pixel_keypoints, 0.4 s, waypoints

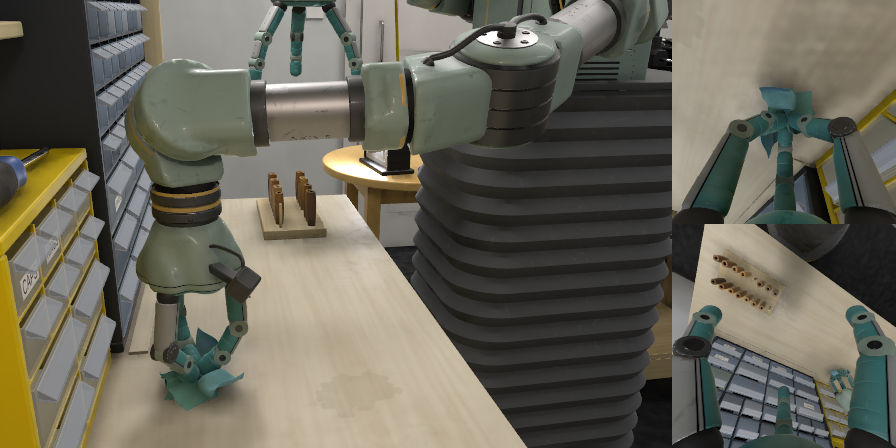R -47 -215 864, -1 94 33, 19 33 -93, 142, tips 0 -82 147, 71 41 147, -71 41 147. L -133 134 585, -2 94 33, -33 31 -89, 2, tips 0 14 144, 6 0 144, -6 -2 144. Camera 341, 2 -94 -33

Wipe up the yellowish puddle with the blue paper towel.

R466143500 L354533500352720490371693510t500487492i479508482m520510483
